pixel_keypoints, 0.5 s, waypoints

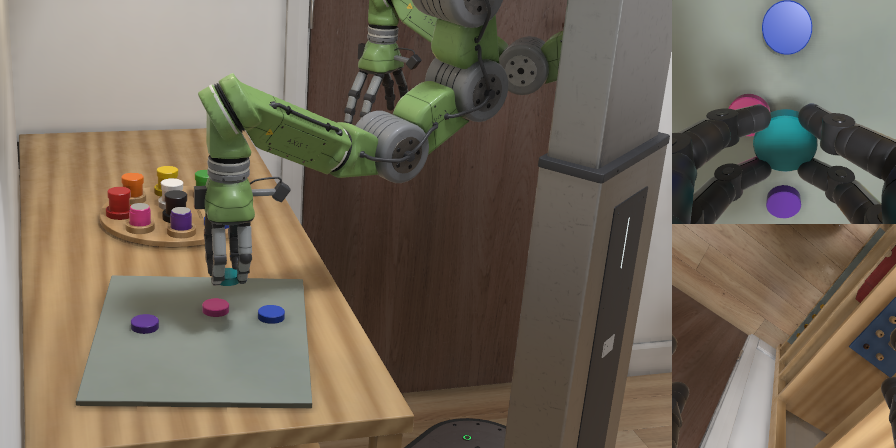R 84 -222 2256, -5 92 39, -60 28 -75, 126, tips 18 -74 147, 18 74 147, -18 74 147, -18 -74 147. L -161 70 1655, -5 92 38, 25 38 -89, 16, tips 20 16 145, 18 -16 145, -18 -16 145, -18 17 145. Base. Camera 802, 5 -92 -39

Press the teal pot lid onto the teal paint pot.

R544247500560323500519346500 L372393599371501601371494593t498482492i501530484m501528486r500470484 B500500500
